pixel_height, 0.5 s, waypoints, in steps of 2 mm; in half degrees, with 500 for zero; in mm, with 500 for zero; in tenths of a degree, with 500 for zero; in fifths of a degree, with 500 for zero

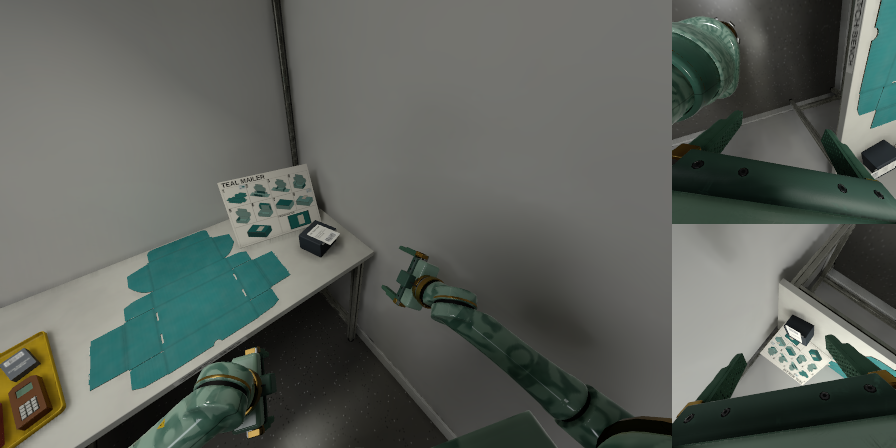R 165 506 407, -29 48 83, -40 73 -56, 110. L -155 596 157, 4 95 31, -24 -29 92, 110. Base. Head -14 40. Camera 1570, 0 64 77, 100 0 0

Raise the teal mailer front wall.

R392270530493506508500 L264385487 E500500
